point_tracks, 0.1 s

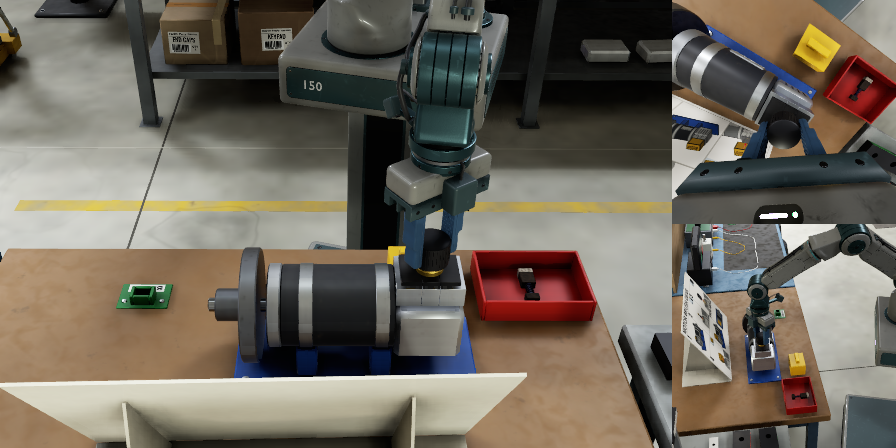R 110 28 915, -1 80 60, 83 -33 46, 42. Camera 741, 0 -80 -60
0: (439.3, 158.5, 0.843)
1: (409.3, 256.5, 0.901)
2: (450.7, 237.9, 0.929)

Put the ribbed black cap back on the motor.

0: (438.4, 158.5, 0.844)
1: (404.6, 259.0, 0.898)
2: (455.1, 235.7, 0.932)
